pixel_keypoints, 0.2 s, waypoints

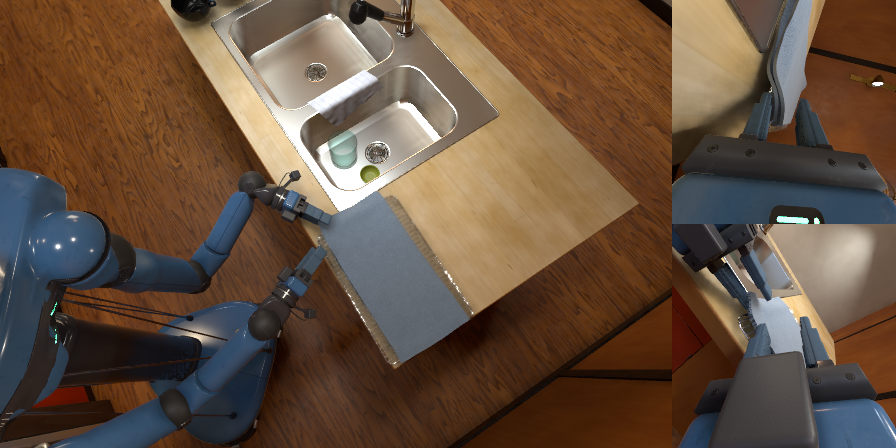R -50 76 1098, 56 -76 34, 39 -13 -91, 42. L -30 -9 1170, 90 44 9, 20 -21 -96, 34. Camera 2061, -8 -33 -94

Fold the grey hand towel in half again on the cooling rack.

R453597500 L456459497495487499491494499
